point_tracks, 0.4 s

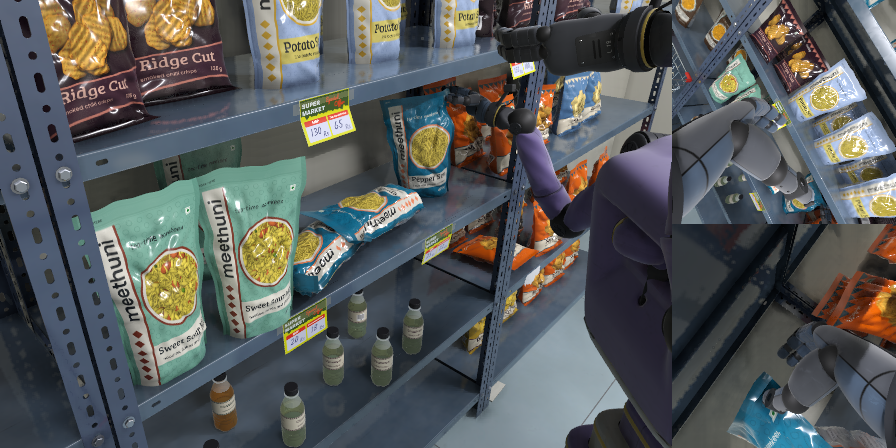R 295 -337 1411, -99 -14 -4, 3 -46 89, 46, tips 17 9 105, 26 71 107, 7 71 107. L 259 -243 666, -5 -44 90, 95 -31 -10, 83, tips 17 11 104, 26 -92 107, 7 -92 107. Camera 1547, -1 -89 -46
0: (491.6, 101.5, 1.416)
1: (448.9, 98.0, 1.382)
2: (445.1, 91.8, 1.441)
3: (0.017, 0.009, 0.105)
4: (0.026, 0.071, 0.107)
5: (0.007, 0.071, 0.107)
10: (588.9, 40.8, 0.559)
11: (584.6, 13.2, 0.661)
12: (503.2, 41.6, 0.672)
13: (0.017, 0.011, 0.104)
14: (0.026, -0.092, 0.107)
15: (0.007, -0.092, 0.107)

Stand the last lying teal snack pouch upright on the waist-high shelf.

0: (491.1, 102.1, 1.415)
1: (448.1, 98.1, 1.386)
2: (444.9, 92.8, 1.435)
3: (0.017, 0.015, 0.105)
4: (0.026, 0.066, 0.107)
5: (0.007, 0.066, 0.107)
10: (588.9, 40.9, 0.559)
11: (584.6, 13.2, 0.661)
12: (503.2, 41.6, 0.672)
